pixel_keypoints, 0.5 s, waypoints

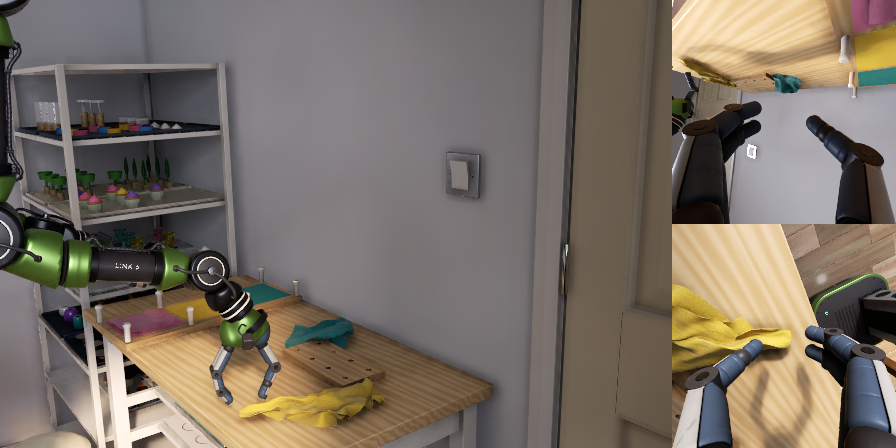R -165 304 1204, -1 100 10, -96 2 -29, 46, tips 0 -32 145, 12 31 146, -12 31 146. L -435 114 1512, 88 46 12, -3 -21 98, 50, tips 0 34 146, 12 -33 147, -12 -33 147. Base. Camera 1383, -3 -98 -21

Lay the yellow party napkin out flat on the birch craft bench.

R409679508425773508392777509t500500501i500500500m500500500 L261537500313567498306578502t500500500i500500500m500500500
